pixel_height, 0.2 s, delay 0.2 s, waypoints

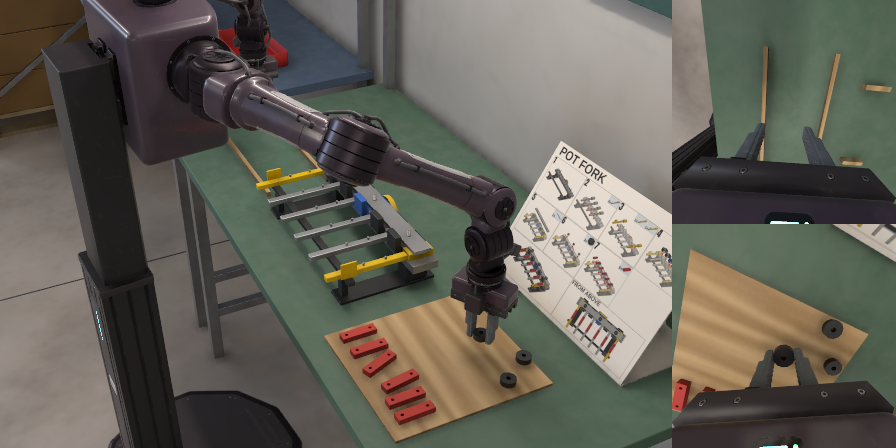R 241 1034 1198, 0 100 0, 80 0 -59, 28. L -228 935 1993, -1 100 0, 91 0 41, 54. Base. Camera 1084, -1 55 84, 100 3 0

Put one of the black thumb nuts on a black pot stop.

R455270127500461501472 L256104149500501500500 B500500500
